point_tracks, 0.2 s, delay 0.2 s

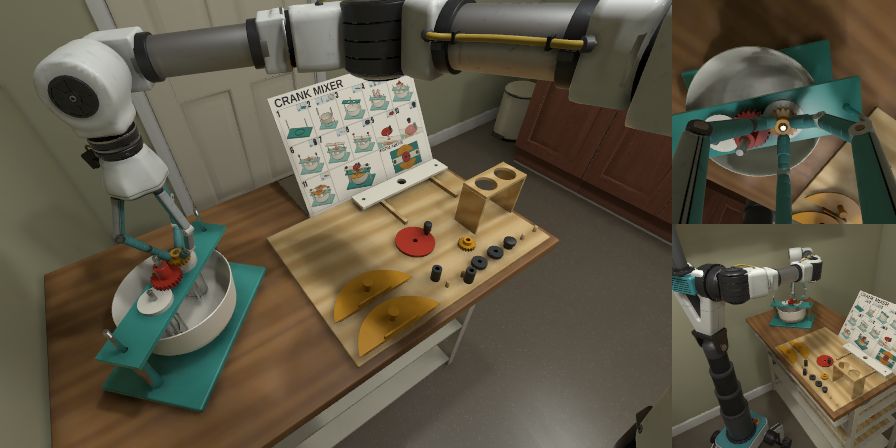R -276 46 611, 5 72 70, 81 -44 39, 16, tips 0 -16 199, 12 7 199, -11 6 199. Base. Camera 616, -5 -72 -70
0: (146.5, 196.5, 0.527)
1: (165.1, 254.6, 0.604)
2: (185.5, 245.0, 0.618)
3: (0.000, -0.016, 0.199)
4: (0.012, 0.007, 0.199)
5: (-0.011, 0.006, 0.199)
base: (0.000, 0.000, 0.000)

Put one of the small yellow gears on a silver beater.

0: (146.8, 197.6, 0.528)
1: (163.2, 256.5, 0.603)
2: (187.8, 244.9, 0.620)
3: (0.000, -0.021, 0.199)
4: (0.017, 0.009, 0.199)
5: (-0.016, 0.009, 0.199)
